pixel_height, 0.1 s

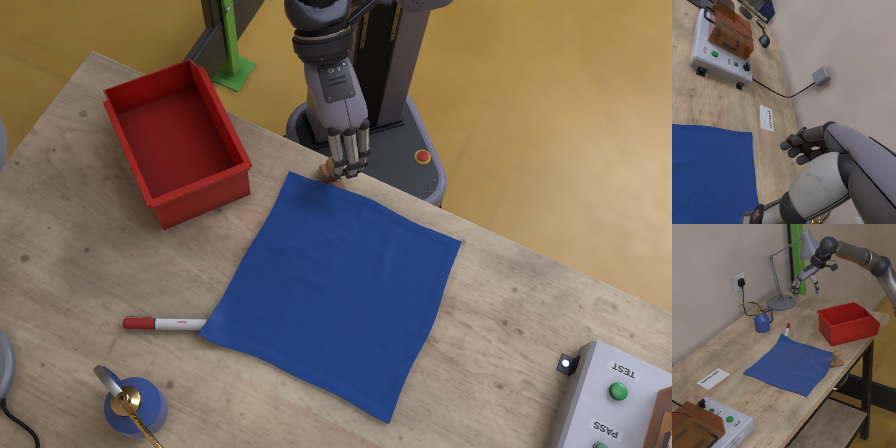R 52 702 405, 0 100 0, 32 0 -95, 71, tips 13 -3 104, 18 80 105, 3 82 105, -10 82 102. Camera 1054, 6 92 38, 100 -6 0

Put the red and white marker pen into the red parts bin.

R313163322500505500479t500512500i500488500m500488500r500488500
